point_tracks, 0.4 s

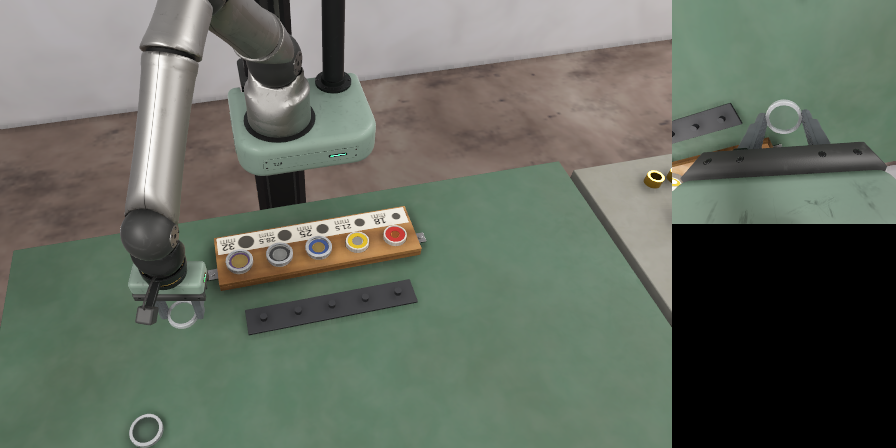R -262 148 965, -2 61 79, -100 0 -2, 50. Base. Camera 919, 0 -64 -77
0: (165.4, 271.9, 0.870)
1: (201.6, 309.9, 0.966)
2: (160.1, 309.9, 0.965)
base: (0.000, 0.000, 0.000)

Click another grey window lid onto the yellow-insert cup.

0: (222.4, 248.7, 0.895)
1: (249.3, 283.2, 0.996)
2: (214.5, 285.6, 0.992)
